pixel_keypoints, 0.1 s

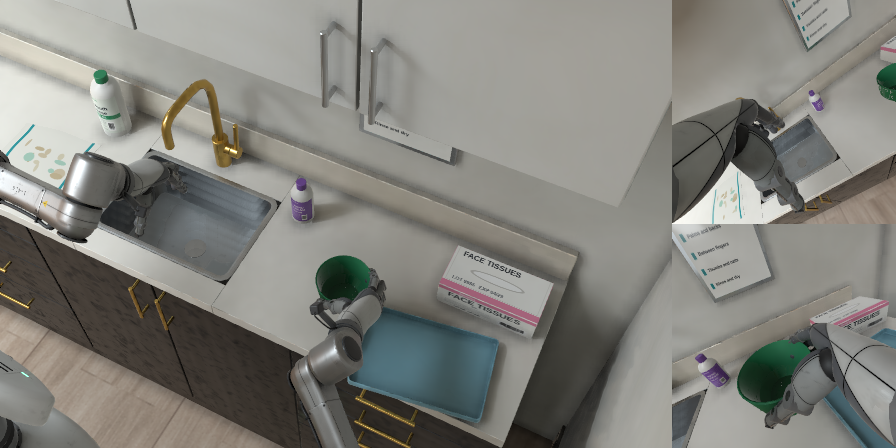R 15 134 1644, -38 -23 90, 88 -40 26, 100, tips 10 -2 135, 25 118 131, 6 111 136, -11 107 132. L -331 -29 1520, 0 58 82, -45 73 -51, 104, tips 9 10 133, 25 -112 135, 6 -113 135, -11 -113 131. Camera 1549, 0 -58 -82

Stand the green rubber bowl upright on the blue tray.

R551653486506631491553605486t494538500i498486504m500482500r500499500 L313416500307512500343442500
